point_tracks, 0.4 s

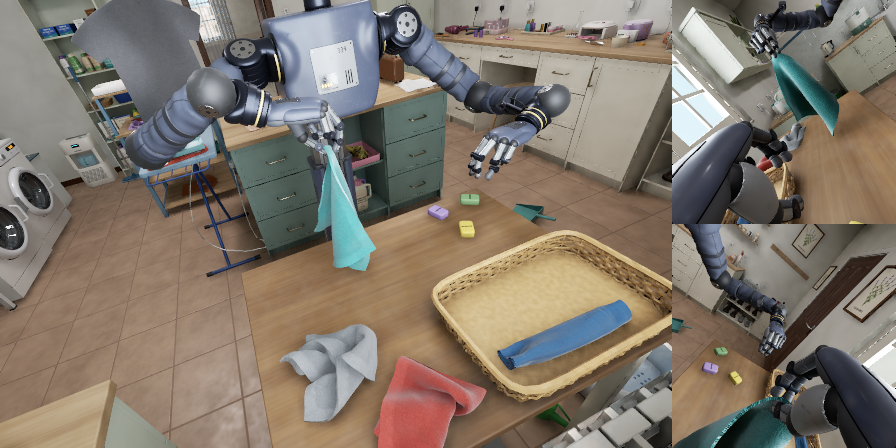R -13 -146 606, 50 63 59, 82 -56 -11, 0, tips 16 40 123, 25 56 125, 7 55 125, -10 43 56, -22 42 51. L 347 -121 746, -29 89 35, 82 4 58, 40, tips 15 -19 124, 23 -74 125, 7 -75 125, -10 -40 66, -21 -39 60. Base. Camera 584, -15 -79 -59
0: (291.7, 92.2, 0.535)
1: (323.8, 149.9, 0.607)
2: (332.5, 143.7, 0.605)
3: (0.016, 0.040, 0.123)
4: (0.025, 0.056, 0.125)
5: (0.007, 0.055, 0.125)
6: (-0.010, 0.043, 0.056)
7: (-0.022, 0.042, 0.051)
10: (506.1, 121.0, 0.704)
11: (488.6, 173.6, 0.764)
12: (474.6, 170.1, 0.729)
13: (0.015, -0.019, 0.124)
14: (0.023, -0.074, 0.125)
15: (0.007, -0.075, 0.125)
16: (-0.010, -0.040, 0.066)
17: (-0.021, -0.039, 0.060)
base: (0.000, 0.000, 0.000)

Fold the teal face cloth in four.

0: (294.1, 90.2, 0.542)
1: (325.1, 147.7, 0.614)
2: (333.6, 141.7, 0.613)
3: (0.018, 0.063, 0.113)
4: (0.022, 0.044, 0.120)
5: (0.006, 0.045, 0.119)
6: (-0.010, 0.043, 0.055)
7: (-0.021, 0.041, 0.051)
10: (497.1, 127.6, 0.684)
11: (477.7, 178.4, 0.757)
12: (462.7, 177.2, 0.720)
13: (0.015, -0.018, 0.124)
14: (0.023, -0.075, 0.125)
15: (0.007, -0.076, 0.125)
17: (-0.022, -0.039, 0.059)
